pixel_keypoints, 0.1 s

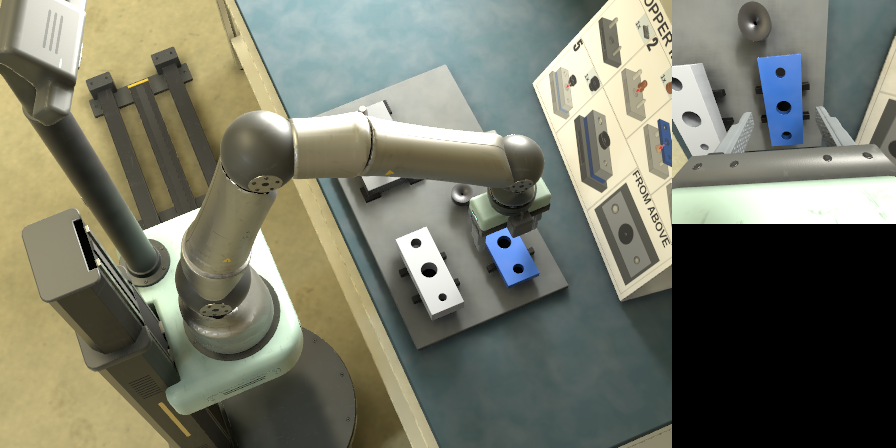R 263 12 1620, 9 43 90, 92 -38 9, 78. Camera 1561, -9 -43 -90

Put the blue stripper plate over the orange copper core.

R672463505
